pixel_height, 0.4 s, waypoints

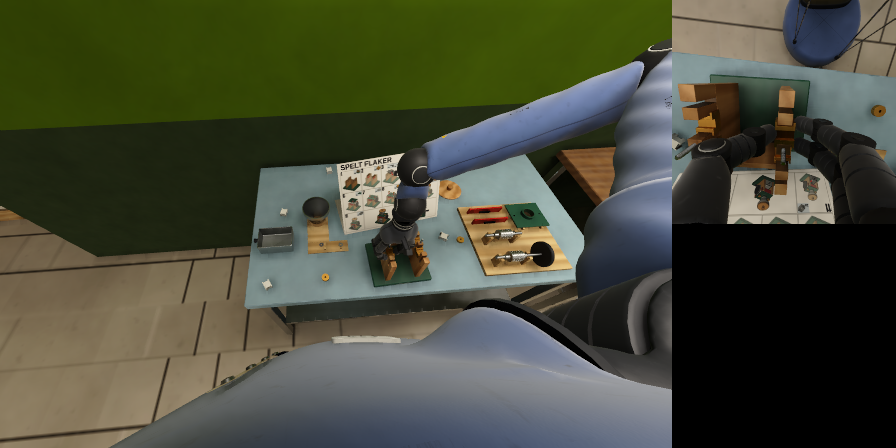R 182 758 378, 0 100 0, -99 0 -13, 20, tips 0 -21 176, 15 22 178, -15 22 178. Base. Camera 897, 0 84 54, 100 0 0

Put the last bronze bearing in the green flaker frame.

R389251132500500500485t500509497i500493498m500493498
